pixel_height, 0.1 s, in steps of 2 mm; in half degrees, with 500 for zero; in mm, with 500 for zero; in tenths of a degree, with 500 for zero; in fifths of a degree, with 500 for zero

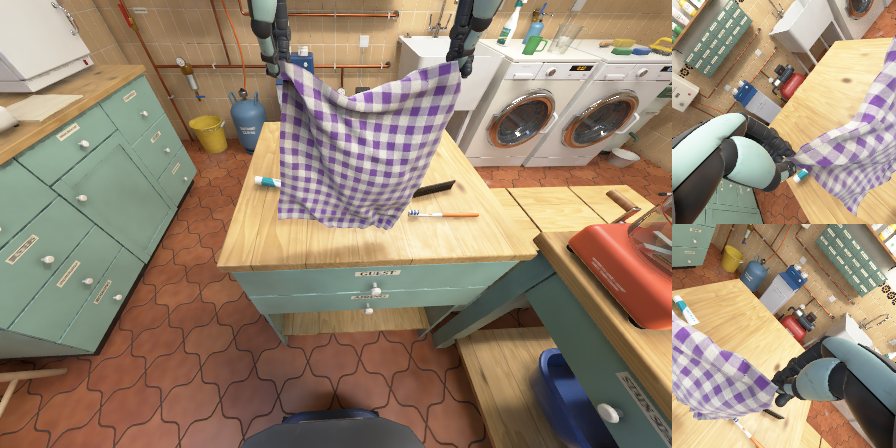R 145 79 311, -4 100 -1, -10 1 99, 0, tips 11 47 102, 19 42 105, 3 36 104. L -68 81 299, 0 100 1, -8 1 -100, 0, tips 12 -40 101, 19 -49 105, 4 -50 104. Base. Head -3 34. Camera 1246, 1 76 65, 100 -1 0

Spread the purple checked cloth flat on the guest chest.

R465071583496499497500t505516491i497482490m501494496 L272073582495500501501t503485492i498514494m500506498 B500500500 E500501
